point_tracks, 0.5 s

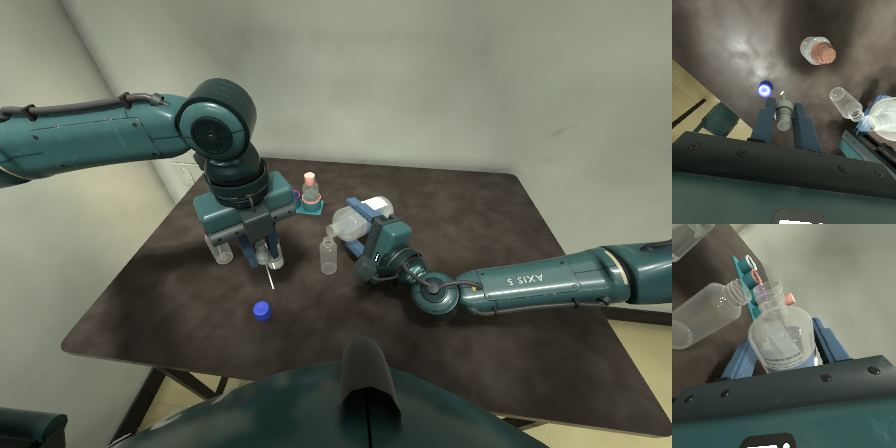R 26 -8 508, -57 -54 61, 20 -82 -54, 64. L -113 46 404, 0 71 71, 84 -38 38, 22. Base. Head 5 45. Camera 441, 0 -71 -71
0: (391.9, 257.5, 0.435)
1: (343.5, 236.0, 0.531)
2: (353.5, 200.0, 0.486)
10: (242.2, 190.9, 0.319)
11: (274.4, 247.1, 0.412)
12: (248.2, 258.7, 0.396)
base: (0.000, 0.000, 0.000)
head: (0.088, 0.786)

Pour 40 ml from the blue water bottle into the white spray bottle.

0: (392.4, 256.7, 0.434)
1: (344.7, 232.6, 0.527)
2: (353.0, 201.0, 0.486)
10: (242.1, 190.9, 0.319)
11: (267.7, 250.0, 0.407)
12: (255.2, 255.6, 0.400)
